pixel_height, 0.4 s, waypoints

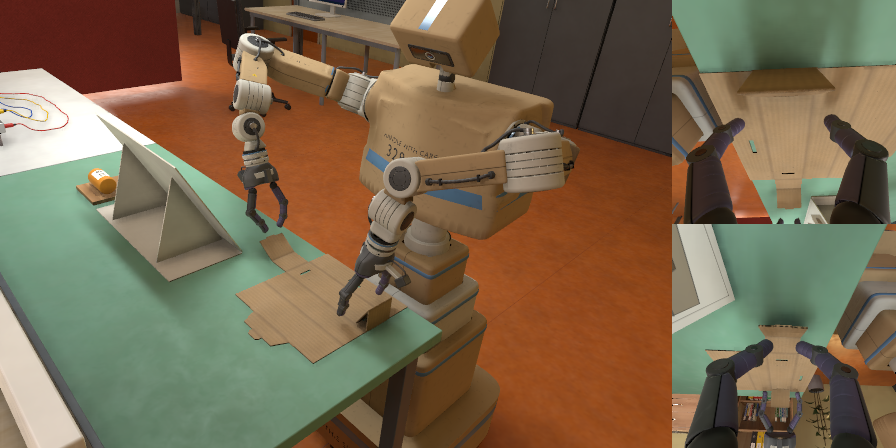R -120 625 1084, 26 92 -30, 74 1 67, 26, tips 0 -21 147, 0 22 147. L 92 660 852, -15 98 16, -74 0 -67, 94, tips 0 56 146, 0 -55 147. Base. Camera 695, 3 49 87, 100 -6 0

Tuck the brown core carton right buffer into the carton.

R266234028483500484474t500510498i500489498 L360305015500500499501t500500500i500500500 B500500500
